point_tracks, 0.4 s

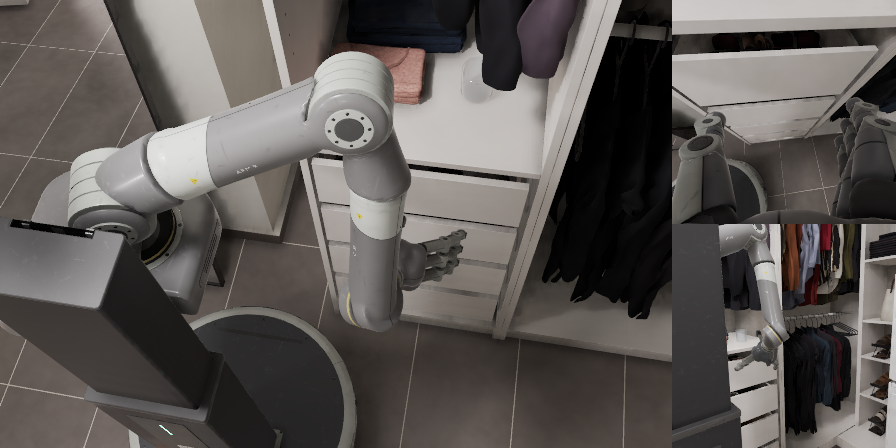R 144 27 1459, 32 -35 88, 94 27 -23, 152, tips 0 -93 176, 30 91 178, 0 91 178, -30 90 178. Camera 1465, -8 -47 -88
0: (394.2, 261.8, 1.354)
1: (367.4, 225.1, 1.479)
2: (452.7, 249.3, 1.440)
3: (0.000, -0.093, 0.176)
4: (0.030, 0.091, 0.178)
5: (0.000, 0.091, 0.178)
6: (-0.030, 0.090, 0.178)

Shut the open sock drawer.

done
